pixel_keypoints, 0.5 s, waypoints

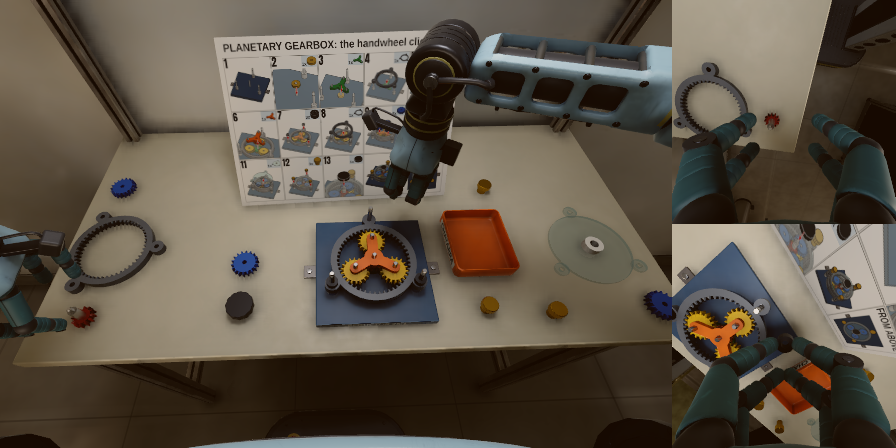R 119 -54 543, 1 56 83, 52 -71 48, 13, tips 18 -13 131, 19 16 131, -19 6 128, -19 -7 128. L -371 96 422, 0 57 83, 19 81 -55, 57, tips 18 36 131, 19 -37 131, -19 -36 131, -19 36 131. Base. Head -1 56. Camera 538, 0 -56 -83

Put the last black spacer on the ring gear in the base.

R554387512541473515545460505t500508497i500488496m500496499r500504499 L134541501205650504221572498t500500500i500500500m500500500r500500500 B500500500
